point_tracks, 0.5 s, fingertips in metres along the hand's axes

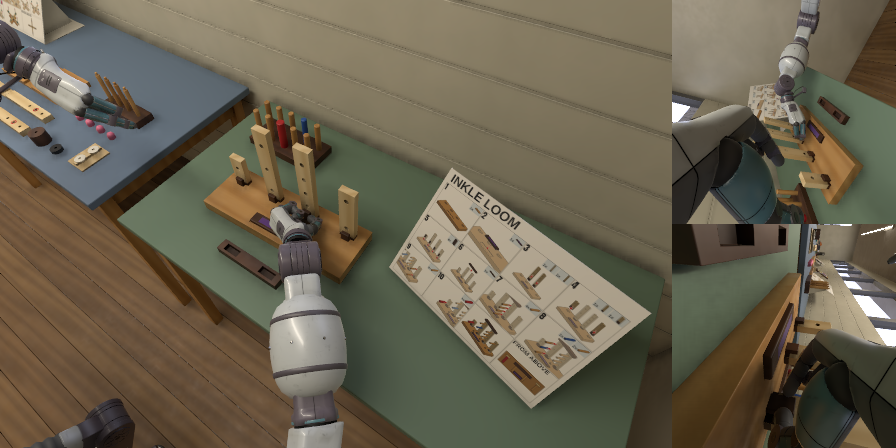R -78 -30 1014, 45 -34 82, -85 -45 28, 8, tips 25 37 134, 26 75 136, 9 56 79. L -504 -247 885, 46 17 87, -74 -46 48, 37, tips 21 -19 153, 21 -97 155, 9 -54 93. Base. Camera 1637, -3 -59 -81
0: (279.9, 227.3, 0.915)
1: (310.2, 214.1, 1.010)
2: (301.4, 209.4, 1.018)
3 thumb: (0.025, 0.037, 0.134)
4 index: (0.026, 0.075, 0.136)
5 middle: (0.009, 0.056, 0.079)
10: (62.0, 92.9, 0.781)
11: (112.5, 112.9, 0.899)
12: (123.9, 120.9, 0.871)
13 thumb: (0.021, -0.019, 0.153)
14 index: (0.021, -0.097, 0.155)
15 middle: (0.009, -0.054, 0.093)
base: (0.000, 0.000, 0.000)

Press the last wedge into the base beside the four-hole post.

0: (280.1, 228.6, 0.919)
1: (309.0, 214.5, 1.015)
2: (302.8, 211.2, 1.021)
3 thumb: (0.026, 0.046, 0.130)
4 index: (0.028, 0.066, 0.132)
5 middle: (0.009, 0.056, 0.078)
10: (62.0, 92.9, 0.780)
11: (112.5, 112.9, 0.899)
12: (123.9, 120.9, 0.871)
